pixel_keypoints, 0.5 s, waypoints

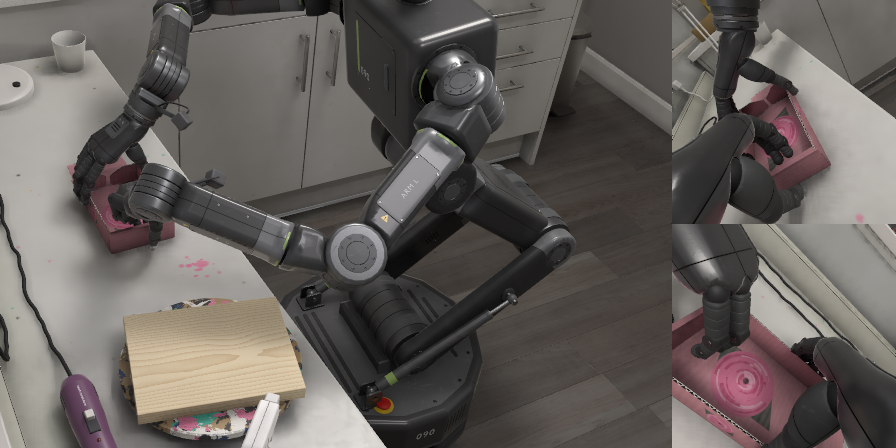R -393 -63 1577, -11 77 63, -80 31 -52, 96, tips 15 -15 121, 21 110 121, 4 107 124, -13 106 122, -28 102 103. L -322 10 1501, -12 67 73, 49 68 -55, 33, tips 16 -23 124, 23 -71 125, 6 -70 125, -10 -42 59, -22 -39 53. Base. Camera 1775, 10 -77 -63

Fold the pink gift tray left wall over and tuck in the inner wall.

R278366501310435500253462502t499515503i500486504m500493501r500495501l500499501 L299414522311520501295485516t499513500i500488501m500488500r500501505l500500506 B500500500
